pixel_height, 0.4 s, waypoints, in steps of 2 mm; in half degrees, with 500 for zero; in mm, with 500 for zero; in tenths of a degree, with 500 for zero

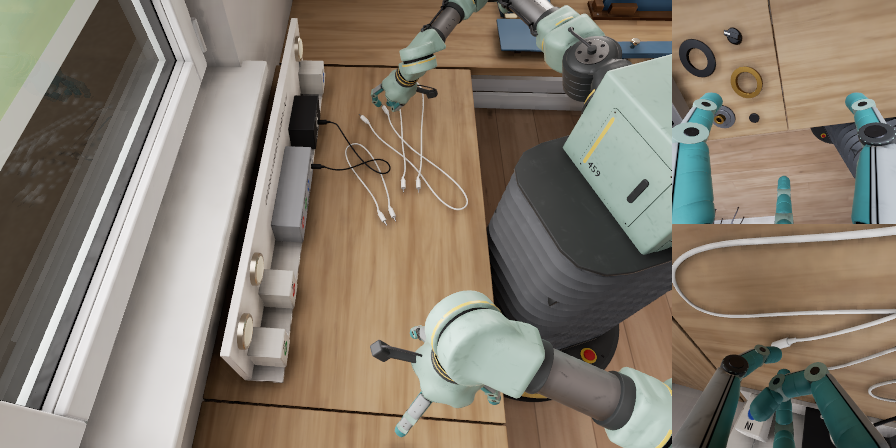R 108 942 956, -24 92 30, -64 8 -76, 22, tips 0 -12 146, -18 -10 95, -21 12 147. L 120 699 136, 0 100 0, -29 0 96, 142, tips 0 82 147, 71 -41 147, -71 -41 147. Base. Camera 1690, -4 86 51, 100 4 0

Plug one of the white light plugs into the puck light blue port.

R388110362503498496501t501500500i500500500m500500500 L436384496500500500500 B500500500
